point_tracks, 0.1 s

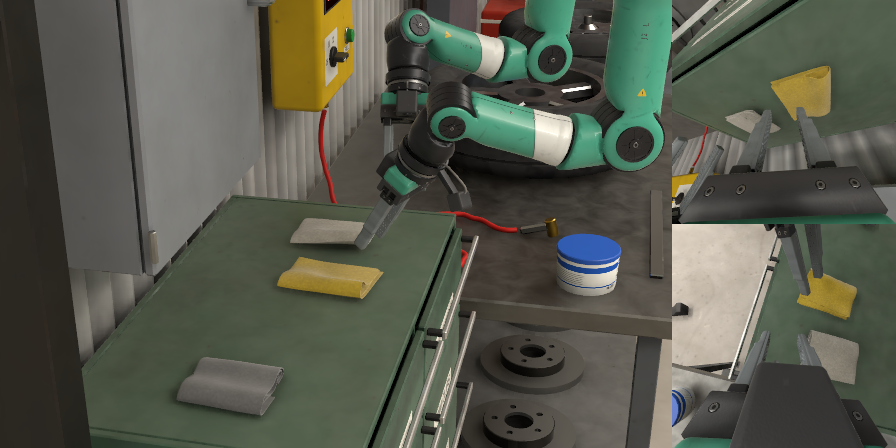R 106 -64 1713, -4 98 -20, -100 -2 8, 40. L 52 15 1615, -40 66 63, -58 34 -74, 36. Base. Camera 1693, -2 -91 -41
0: (406.2, 106.1, 1.737)
1: (424.0, 181.6, 1.711)
2: (384.7, 180.9, 1.716)
10: (408.1, 175.8, 1.539)
11: (360.1, 240.2, 1.594)
12: (381.8, 226.5, 1.635)
base: (0.000, 0.000, 0.000)

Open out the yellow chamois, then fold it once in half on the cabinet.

0: (406.0, 118.9, 1.746)
1: (423.8, 194.3, 1.719)
2: (384.7, 193.6, 1.724)
10: (407.9, 189.9, 1.548)
11: (360.2, 253.4, 1.603)
12: (381.8, 239.5, 1.644)
